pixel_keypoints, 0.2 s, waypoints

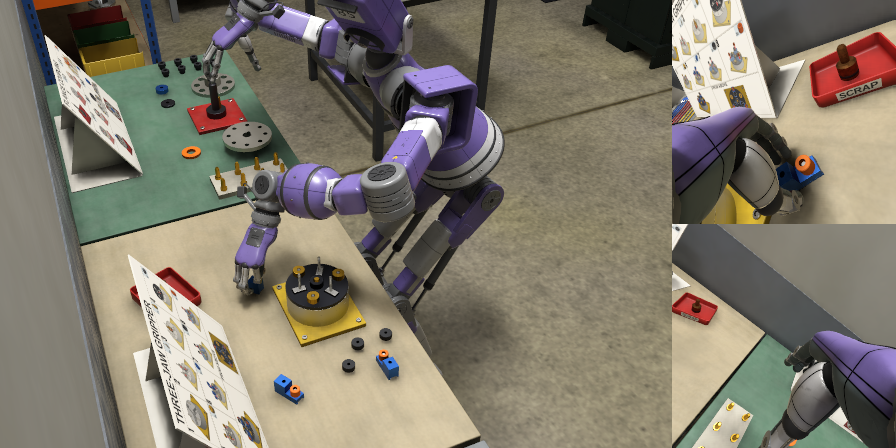R -246 -368 1834, 2 77 64, -90 29 -32, 96, tips 15 -12 123, 21 106 124, 4 106 125, -13 107 122. L -189 126 1707, 2 77 64, 40 -59 70, 41, tips 15 -18 124, 23 -75 125, 6 -75 125, -10 -40 66. Base. Camera 1211, -2 -77 -64

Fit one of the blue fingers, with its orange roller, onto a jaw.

R393204500420265500376281500 L412521500421571497412591503t500492500i500507500m500507500r500500499 B500500500
